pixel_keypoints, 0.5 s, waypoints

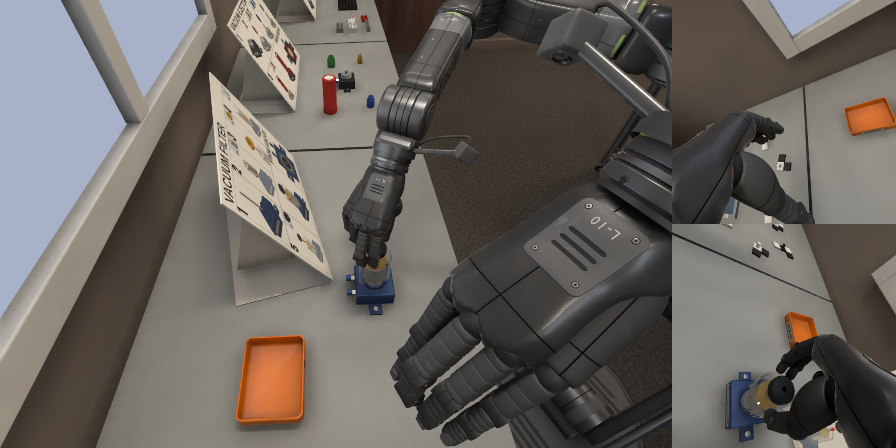R 71 40 606, 3 67 75, -50 66 -56, 44, tips 15 17 125, 24 76 125, 6 77 125, -10 40 66, -21 39 59. L 103 87 263, 3 67 74, 91 -33 26, 96, tips 15 12 123, 21 -106 124, 4 -106 125, -13 -107 122, -28 -104 102. Camera 1457, -3 -67 -74

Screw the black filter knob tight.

R544457498535511506544558489t500500500i500500500m500500500r500501500l500500500 L700519501
